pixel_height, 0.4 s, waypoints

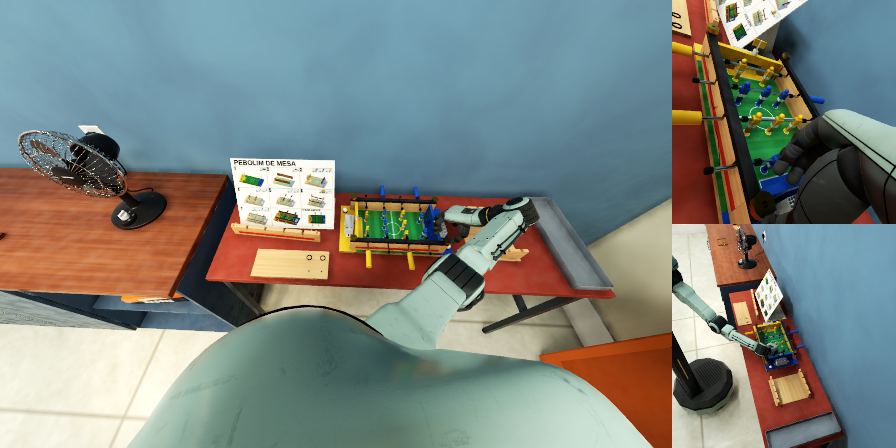R 424 720 482, 0 100 0, -66 0 75, 44, tips 18 22 149, 31 85 149, 8 86 150, -13 49 80. Base. Head -23 54. Camera 831, 0 80 59, 100 0 0

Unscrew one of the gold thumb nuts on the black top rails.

R442231111500500500489t503512499i500499500m500500500r500500500 B500500500
